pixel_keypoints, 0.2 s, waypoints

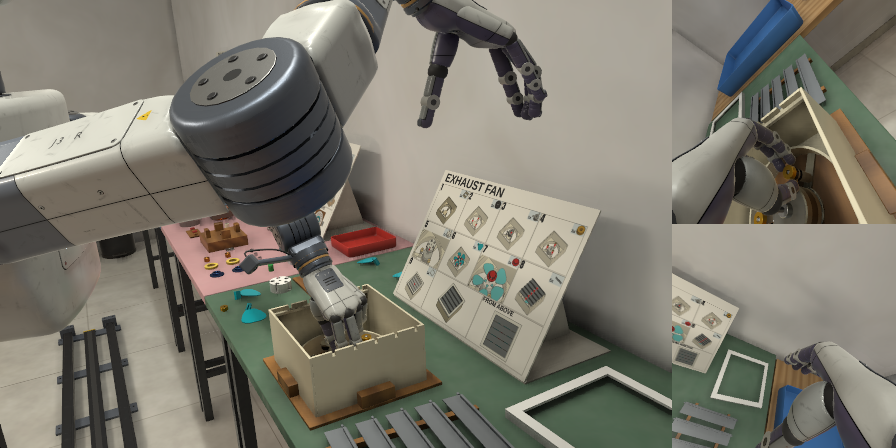R 160 -129 668, 8 95 29, 98 -13 14, 96, tips 15 -12 123, 21 106 124, 4 106 125, -13 107 122, -28 104 102. L 8 210 956, 19 93 31, -51 -17 84, 17, tips 14 -30 124, 24 -62 126, 6 -61 125, -10 -41 56, -22 -42 51. Base. Camera 1346, -8 -95 -29

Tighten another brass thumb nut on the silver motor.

R635167501t500500500 L495591496492688491516689509t501501500i500496500m500495499r500501508l500502505 B500500500
